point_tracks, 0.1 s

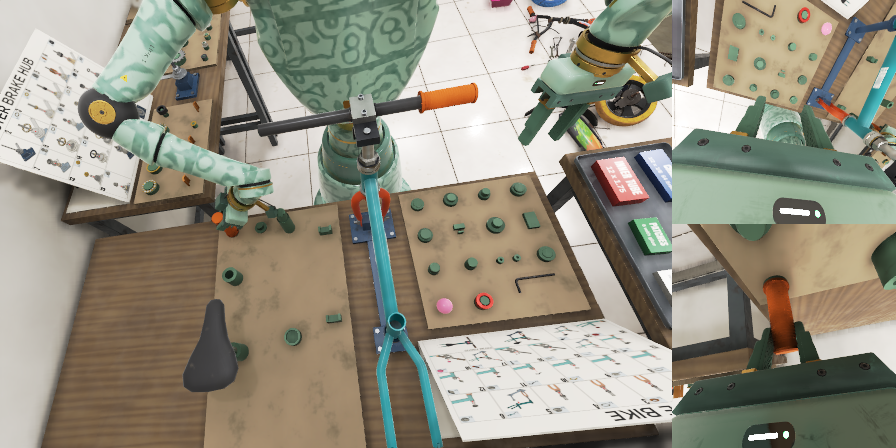R -311 -9 840, -61 41 68, 11 89 -44, 30. L 348 -152 519, -3 56 83, -97 19 -16, 50. Base. Camera 787, -13 -43 -90
0: (238.5, 199.4, 0.758)
1: (221.5, 211.6, 0.851)
2: (220.6, 227.8, 0.829)
10: (593.0, 62.7, 0.419)
11: (523.2, 136.0, 0.513)
12: (558.8, 130.3, 0.525)
base: (0.000, 0.000, 0.000)

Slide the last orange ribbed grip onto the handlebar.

0: (238.4, 199.8, 0.759)
1: (221.2, 216.7, 0.845)
2: (220.8, 223.2, 0.837)
10: (582.7, 79.0, 0.425)
11: (520.0, 147.6, 0.525)
12: (562.3, 144.7, 0.522)
